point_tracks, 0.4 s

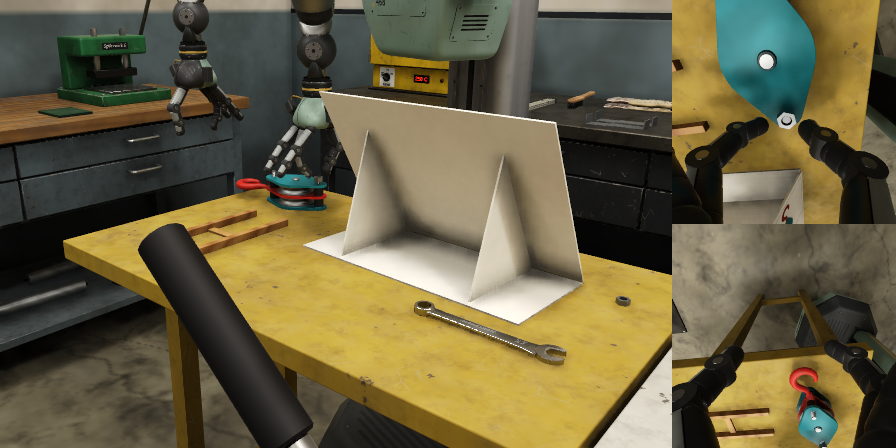R -310 -221 1467, -1 95 32, 68 -23 69, 72, tips 0 -46 145, 23 103 129, 0 44 147, -23 102 129. L -37 -113 1326, 0 95 32, 81 -19 56, 26, tips 0 22 145, 23 -101 130, 0 -22 146, -23 -102 130. Base. Camera 1263, 0 -95 -32
0: (193.3, 69.9, 1.429)
1: (179.4, 127.1, 1.435)
2: (213.4, 122.0, 1.499)
3: (0.000, -0.046, 0.145)
4: (0.023, 0.103, 0.129)
5: (0.000, 0.044, 0.147)
6: (-0.023, 0.102, 0.129)
10: (316.1, 108.1, 1.287)
11: (325.8, 165.9, 1.339)
12: (307.2, 169.0, 1.313)
13: (0.000, 0.022, 0.145)
14: (0.023, -0.101, 0.130)
15: (0.000, -0.022, 0.146)
16: (-0.023, -0.102, 0.130)
base: (0.000, 0.000, 0.000)

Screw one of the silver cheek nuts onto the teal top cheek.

0: (193.4, 69.8, 1.429)
1: (179.4, 127.1, 1.435)
2: (213.5, 122.0, 1.499)
4: (0.023, 0.102, 0.129)
6: (-0.023, 0.103, 0.130)
10: (316.4, 107.8, 1.289)
11: (326.7, 165.4, 1.341)
12: (306.9, 168.8, 1.313)
13: (0.000, 0.024, 0.145)
14: (0.023, -0.102, 0.129)
15: (0.000, -0.023, 0.146)
16: (-0.023, -0.103, 0.129)
